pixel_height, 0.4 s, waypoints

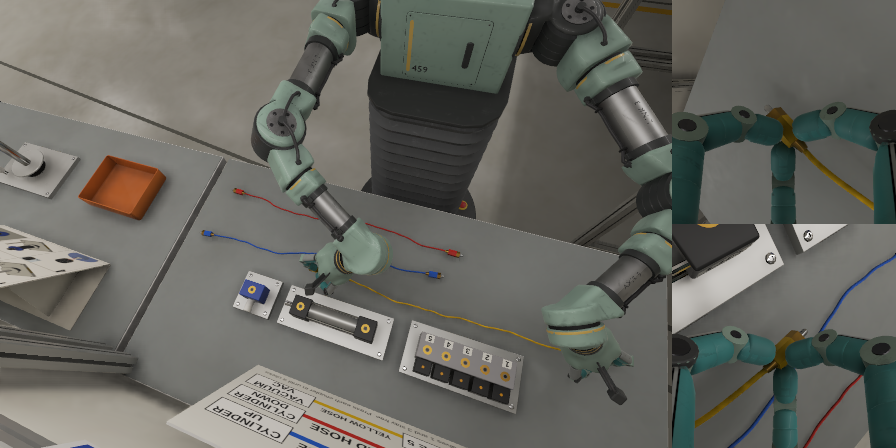R -140 822 260, -55 82 14, -17 -28 95, 11, tips 0 -16 132, 9 5 132, -12 8 133. L 442 823 49, 53 83 -19, -66 27 -70, 11, tips 0 16 132, 8 -5 131, -13 -8 132. Base. Camera 883, -10 90 42, 99 11 0

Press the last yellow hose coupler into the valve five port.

R299263103482511472489t500504497i499500500m506493494 L567349103502487532489t500496498i500500500m504505496 B500500500
